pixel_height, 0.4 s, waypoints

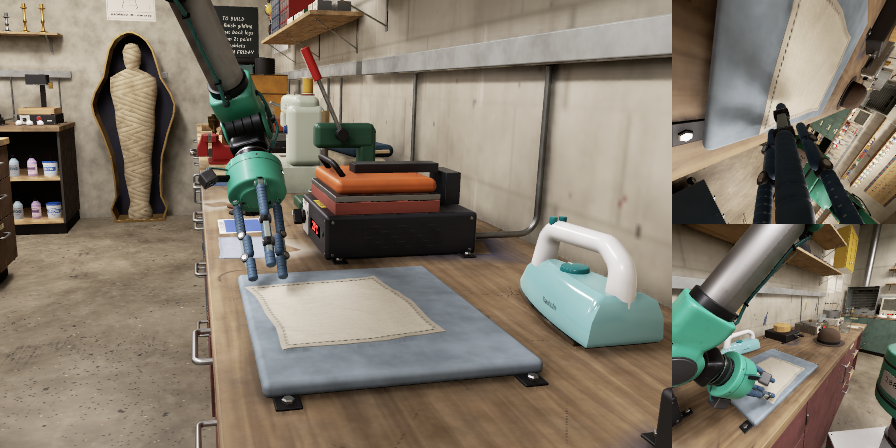R -104 280 957, 19 70 -68, 93 -36 -10, 40. Camera 336, 0 21 98, 100 -1 0

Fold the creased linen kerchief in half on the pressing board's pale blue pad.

R267273045
